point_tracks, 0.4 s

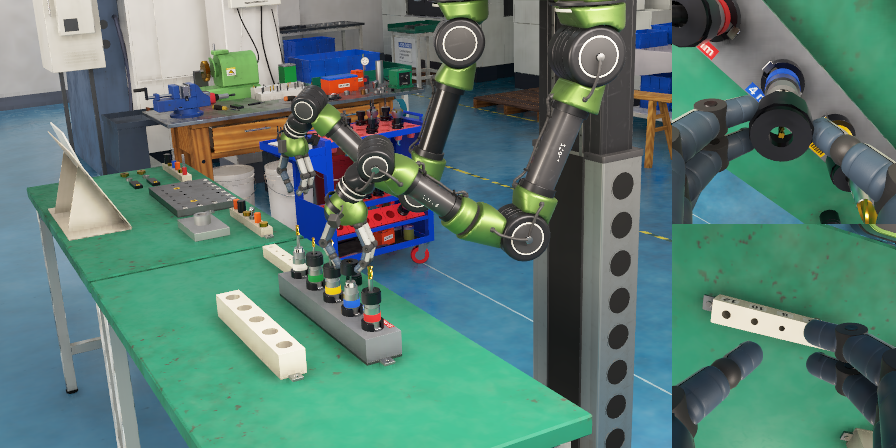R -103 -93 2311, 6 96 29, 72 16 -67, 26, tips 0 -22 145, 12 21 147, -12 21 146. L 27 80 1836, 6 95 29, -91 -6 40, 31, tips 0 24 145, 12 -24 146, -12 -24 146. Base. Camera 781, -6 -95 -29
0: (291.7, 141.4, 2.276)
1: (288.9, 185.7, 2.327)
2: (301.4, 188.1, 2.295)
3: (0.000, -0.022, 0.145)
4: (0.012, 0.021, 0.147)
5: (-0.012, 0.021, 0.146)
10: (344.5, 206.1, 1.800)
11: (336.5, 261.1, 1.846)
12: (359.4, 263.1, 1.825)
13: (0.000, 0.024, 0.145)
14: (0.012, -0.024, 0.146)
15: (-0.012, -0.024, 0.146)
base: (0.000, 0.000, 0.000)

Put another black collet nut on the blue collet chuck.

0: (291.7, 141.4, 2.276)
1: (288.9, 185.7, 2.327)
2: (301.4, 188.1, 2.296)
10: (345.1, 215.2, 1.806)
11: (340.4, 270.1, 1.849)
12: (356.7, 271.6, 1.834)
13: (0.000, 0.014, 0.142)
14: (0.012, -0.015, 0.144)
15: (-0.012, -0.015, 0.144)
